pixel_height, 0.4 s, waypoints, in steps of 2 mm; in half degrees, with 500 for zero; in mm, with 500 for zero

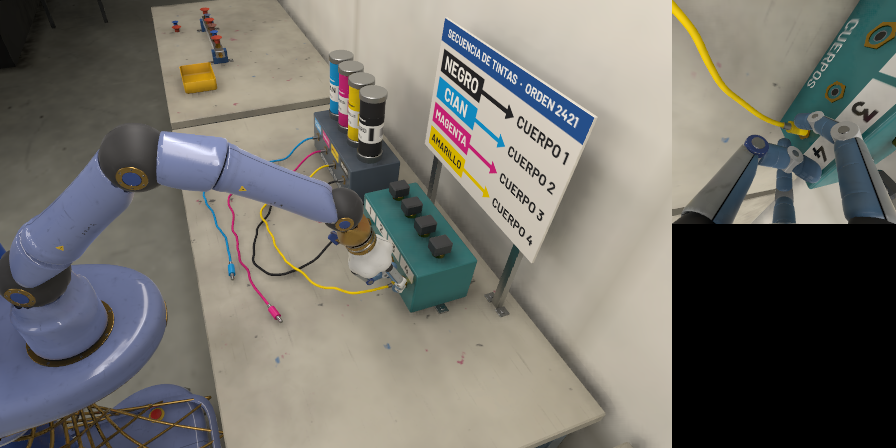R 109 740 622, 38 91 13, 86 -41 30, 33, tips 0 28 102, 19 11 146, -20 12 147. Camera 1673, 0 68 73, 100 -1 0

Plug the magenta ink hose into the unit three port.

R363270485500516500501t500500500i500500501m501501501
